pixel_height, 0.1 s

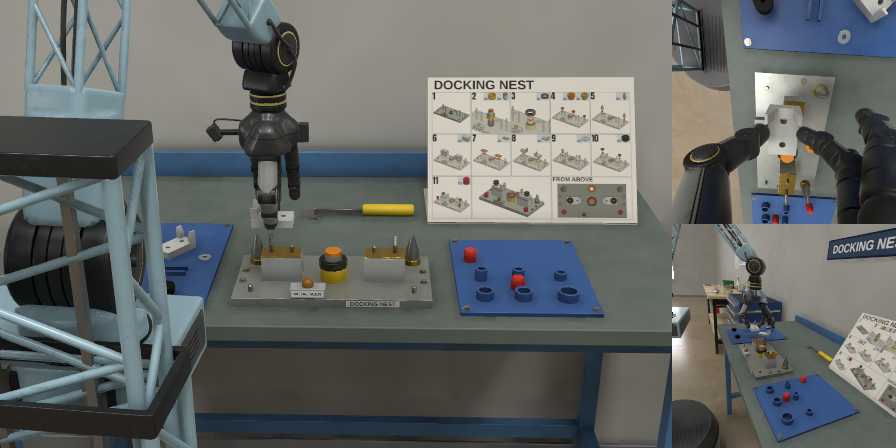R -116 606 1456, 0 100 -2, 4 2 100, 33, tips 0 -30 175, 30 97 176, 0 26 177, -30 95 176. Base. Camera 750, 0 40 92, 100 1 0

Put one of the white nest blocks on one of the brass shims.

R305208142500500499485t500518494i500500500m500475491r500500500 B500500500
